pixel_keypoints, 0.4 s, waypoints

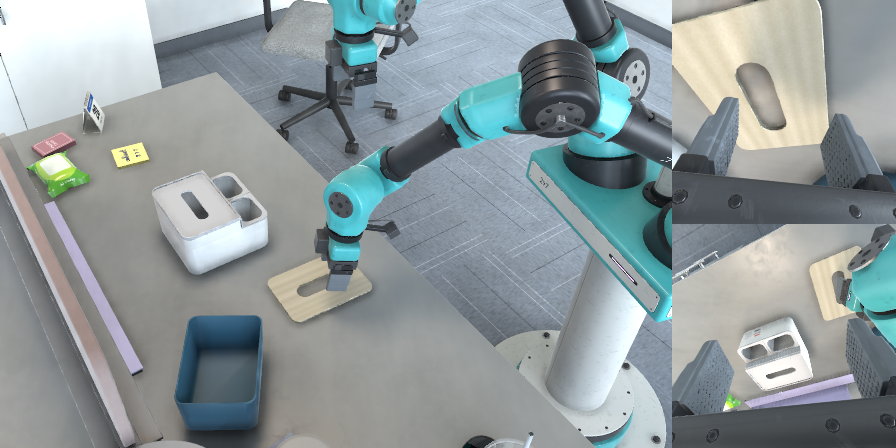R 31 -250 1255, 0 73 68, 34 64 -69, 94. L -3 88 1324, -17 74 65, 13 67 -73, 69. Camera 1777, 0 -73 -68

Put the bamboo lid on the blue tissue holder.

R517203500 L493536510504623515481580508
